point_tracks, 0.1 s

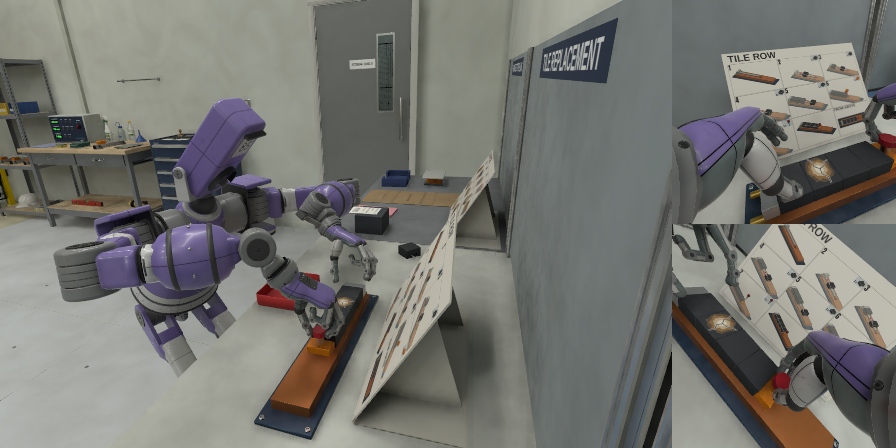R -36 218 803, 4 94 35, 100 -2 -4, 21, tips 15 30 124, 24 66 125, 5 66 125, -10 42 57. L 39 131 971, 4 98 -20, -91 12 40, 68, tips 15 -5 124, 24 -88 126, 6 -88 125, -10 -40 66. Base. Camera 561, -5 -94 -35
0: (314.5, 276.8, 0.761)
1: (307.8, 328.7, 0.804)
2: (327.7, 328.5, 0.802)
3: (0.015, 0.030, 0.124)
4: (0.024, 0.066, 0.125)
5: (0.005, 0.066, 0.125)
6: (-0.010, 0.042, 0.057)
10: (348.2, 228.2, 0.995)
11: (334.5, 276.6, 0.989)
12: (367.1, 274.2, 0.953)
13: (0.015, -0.005, 0.124)
14: (0.024, -0.088, 0.126)
15: (0.006, -0.088, 0.125)
16: (-0.010, -0.040, 0.066)
base: (0.000, 0.000, 0.000)

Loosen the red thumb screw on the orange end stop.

0: (314.7, 276.1, 0.762)
1: (312.4, 329.6, 0.799)
2: (324.4, 326.4, 0.808)
3: (0.016, 0.050, 0.117)
4: (0.022, 0.056, 0.122)
5: (0.006, 0.056, 0.121)
6: (-0.010, 0.043, 0.055)
10: (348.3, 228.1, 0.996)
11: (334.6, 276.5, 0.989)
12: (367.3, 274.1, 0.954)
13: (0.015, -0.005, 0.125)
14: (0.024, -0.089, 0.126)
16: (-0.010, -0.040, 0.067)
